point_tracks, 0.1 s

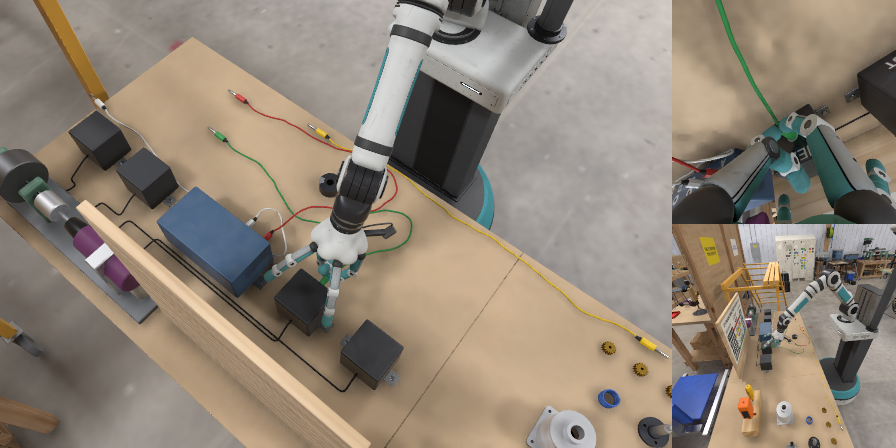R -19 101 1031, -24 69 68, -57 47 -67, 158, tips 0 28 100, 9 -8 146, 69 95 129, -69 95 130, -7 -8 145. Base. Camera 1008, 1 -48 -88
0: (340.8, 233.1, 0.949)
1: (350.7, 251.6, 1.091)
2: (297.2, 300.1, 0.971)
3: (0.000, 0.028, 0.100)
4: (0.009, -0.008, 0.146)
5: (0.069, 0.095, 0.129)
6: (-0.069, 0.095, 0.130)
7: (-0.007, -0.008, 0.145)
base: (0.000, 0.000, 0.000)

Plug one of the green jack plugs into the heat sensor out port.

0: (338.4, 235.2, 0.945)
1: (348.2, 254.3, 1.087)
2: (294.6, 302.5, 0.966)
3: (0.000, 0.028, 0.098)
4: (-0.001, 0.000, 0.139)
6: (-0.069, 0.094, 0.129)
7: (0.002, 0.001, 0.138)
